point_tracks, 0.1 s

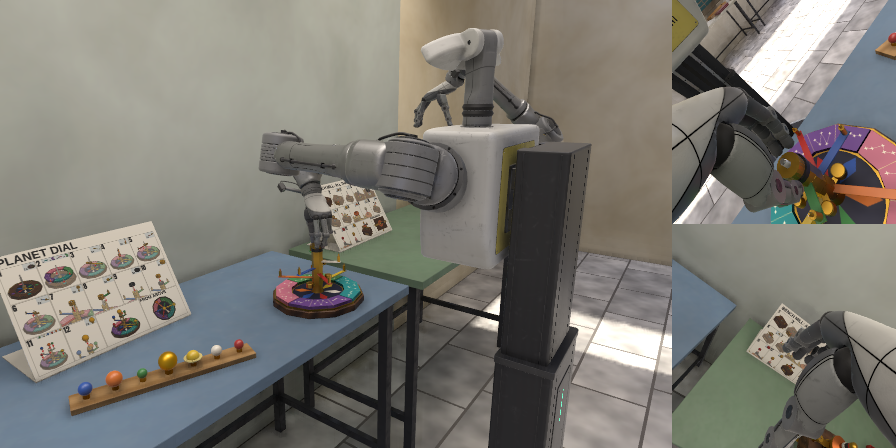R 337 -348 1636, 1 97 26, -80 -14 59, 104, tips 9 -10 133, 25 112 135, 7 113 135, -11 113 131. L -60 55 1439, 2 97 24, -42 -21 88, 37, tips 14 -24 134, 25 -77 135, 7 -77 135, -11 -43 71. Base. Camera 611, -1 -97 -26
0: (433.4, 86.9, 1.605)
1: (448.8, 123.1, 1.600)
2: (416.0, 122.5, 1.672)
3: (0.009, -0.010, 0.133)
4: (0.025, 0.112, 0.135)
5: (0.007, 0.113, 0.135)
6: (-0.011, 0.113, 0.131)
10: (314.2, 202.5, 1.410)
11: (311.9, 238.8, 1.464)
12: (319.1, 243.4, 1.414)
13: (0.014, -0.024, 0.134)
14: (0.025, -0.077, 0.135)
15: (0.007, -0.077, 0.135)
16: (-0.011, -0.043, 0.071)
base: (0.000, 0.000, 0.000)

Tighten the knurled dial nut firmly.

0: (433.3, 86.8, 1.605)
1: (448.7, 123.1, 1.600)
2: (416.0, 122.4, 1.672)
10: (313.9, 202.5, 1.410)
11: (311.5, 238.9, 1.464)
12: (318.9, 243.4, 1.413)
14: (0.025, -0.078, 0.135)
16: (-0.011, -0.044, 0.071)
